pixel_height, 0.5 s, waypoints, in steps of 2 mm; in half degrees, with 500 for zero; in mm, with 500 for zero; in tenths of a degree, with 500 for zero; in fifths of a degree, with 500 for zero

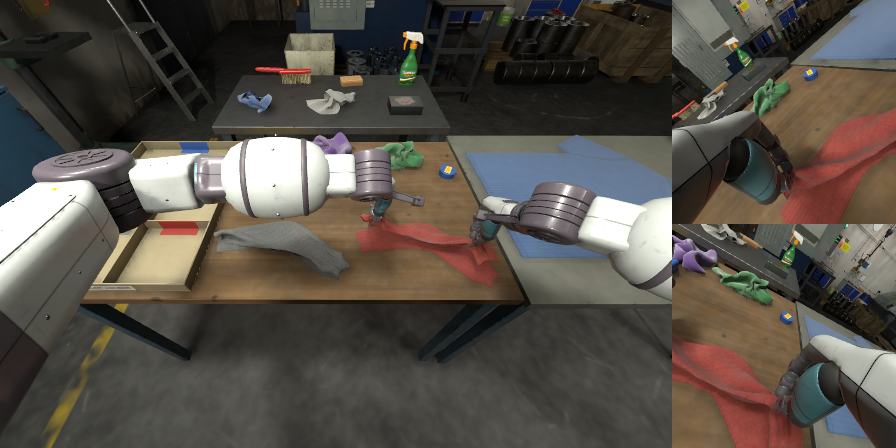R 370 530 392, -1 100 -1, 29 1 96, 0, tips 22 53 151, 29 69 154, 6 66 153. L 117 530 472, 0 100 -1, -29 -1 -96, 0, tips 22 -51 152, 30 -70 154, 6 -68 153. Base. Head 0 50. Camera 1406, 0 77 64, 100 0 0

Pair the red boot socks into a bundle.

R477250423500500500500t503521491i499484494m501495497 L374226423t502478491i499515494m500505498 B500500500 E499500
